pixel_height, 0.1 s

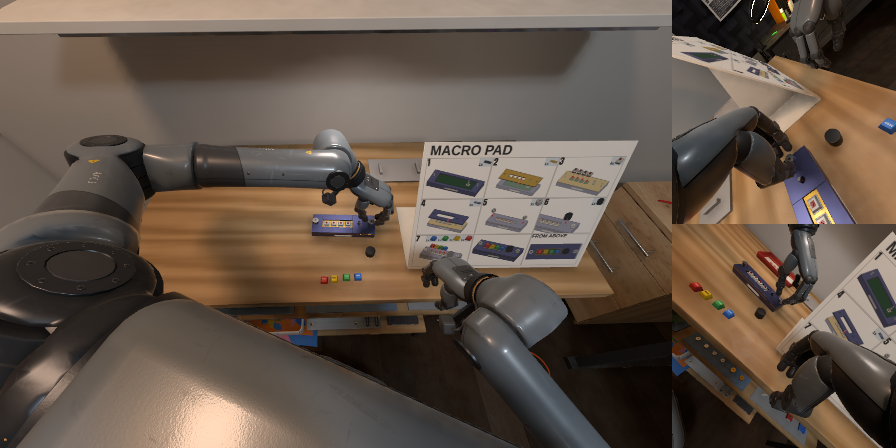R 213 542 188, 1 100 -5, -16 5 99, 31, tips 17 23 123, 26 71 125, 6 71 125, -13 40 67. L 92 544 384, -1 100 1, -100 -1 9, 15, tips 16 -31 123, 25 -63 125, 6 -63 125, -13 -40 67. Head 22 56. Camera 595, 0 83 56, 100 0 0

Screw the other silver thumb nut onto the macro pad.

R434291053500500500499t500501500i500500500m500500500r500499499 L371217051500482499501t500500500i500500500m500500500r500500499
